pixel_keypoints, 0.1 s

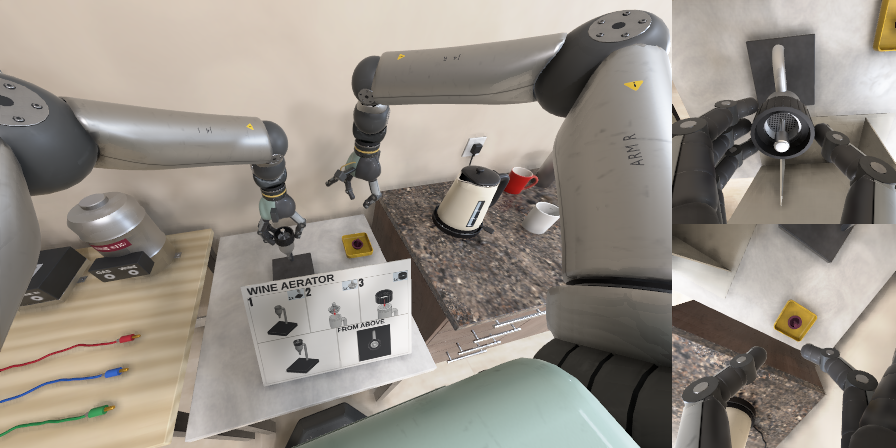R 67 -73 646, -4 69 73, -73 -51 45, 33, tips 0 -26 144, 23 103 129, 0 25 146, -23 103 129. L -152 31 655, 0 71 70, 100 -3 4, 60, tips 0 38 144, 23 -33 146, 0 -40 147, -23 -31 146. Base. Camera 734, 0 -71 -71

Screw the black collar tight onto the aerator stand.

R527406500530468497514454503t500500500i500500500m500501500r500500500 L439461482464508485429510484t500513501i500485501m500489500r500483501 B500500500
